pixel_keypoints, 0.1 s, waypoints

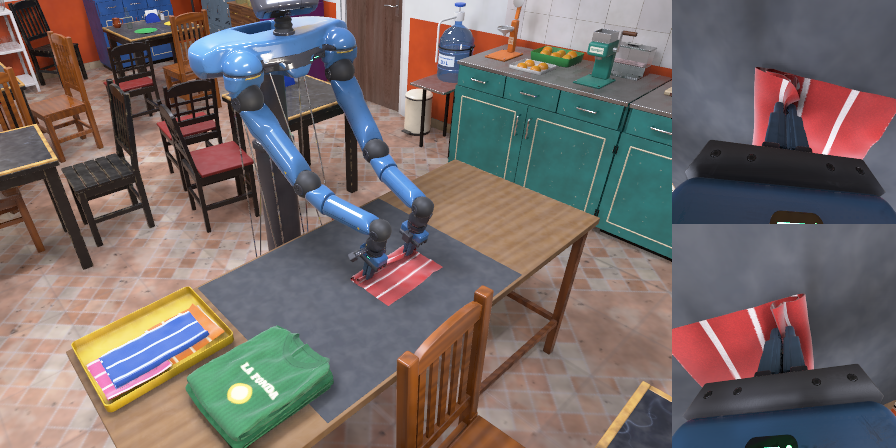R 113 176 1793, -13 70 71, -64 -60 48, 7. L 270 100 1897, -13 70 70, 64 60 -48, 5. Base. Camera 1981, -3 -83 -56

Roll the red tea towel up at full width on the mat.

R537540500534578498527568501 L578506500574543499567535502 B500500500
